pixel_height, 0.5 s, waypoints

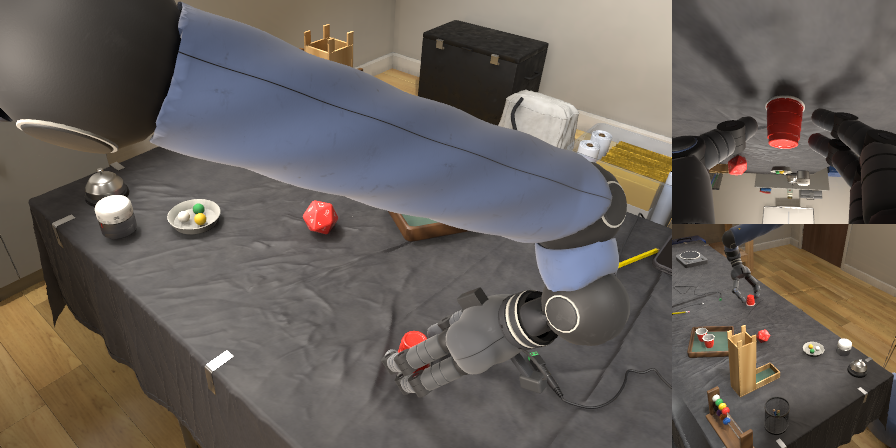R 110 584 502, -47 76 45, -69 0 -72, 58, tips 0 -41 176, 15 40 178, -15 40 178. Camera 623, 0 60 80, 100 1 0

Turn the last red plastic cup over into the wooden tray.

R417351030500500500496t500503500i500496500m500497500
